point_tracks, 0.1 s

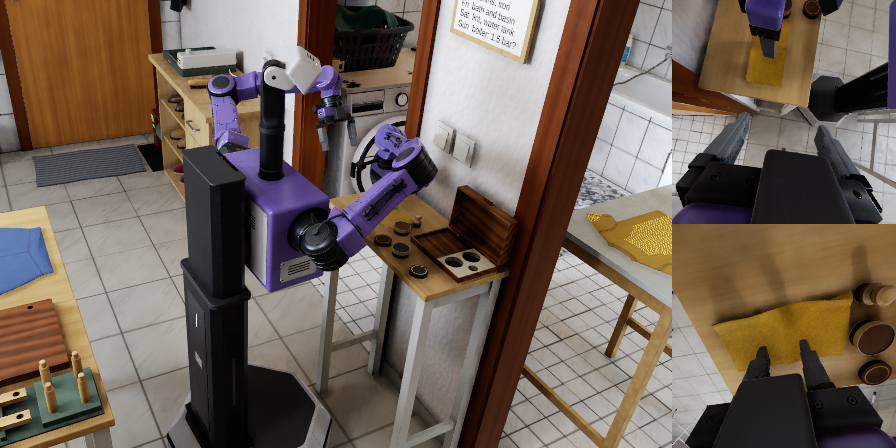R 147 -74 1982, -7 85 53, 49 49 -72, 44. L 12 -255 2041, 18 98 9, -87 20 -45, 94. Base. Camera 1011, 8 -85 -53
0: (386.2, 165.2, 1.918)
1: (376.3, 194.7, 2.005)
2: (387.4, 204.2, 1.959)
10: (332.2, 106.9, 2.030)
11: (323.2, 146.5, 2.015)
12: (353.9, 141.4, 2.066)
base: (0.000, 0.000, 0.000)

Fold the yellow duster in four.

0: (386.6, 160.5, 1.910)
1: (376.7, 190.4, 1.997)
2: (387.8, 199.8, 1.950)
10: (332.1, 107.0, 2.029)
11: (323.2, 146.6, 2.015)
12: (353.9, 141.5, 2.066)
